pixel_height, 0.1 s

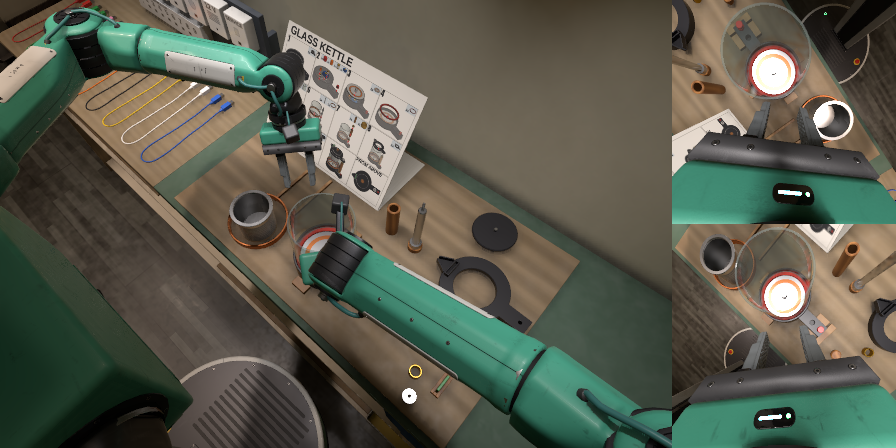R -46 693 331, -13 89 45, 98 6 17, 46. L -114 701 524, 6 93 -37, -100 5 -2, 41. Base. Camera 916, -5 86 51, 100 6 0

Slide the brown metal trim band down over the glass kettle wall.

R330265220505508512503 L292177210505517498500 B500500500
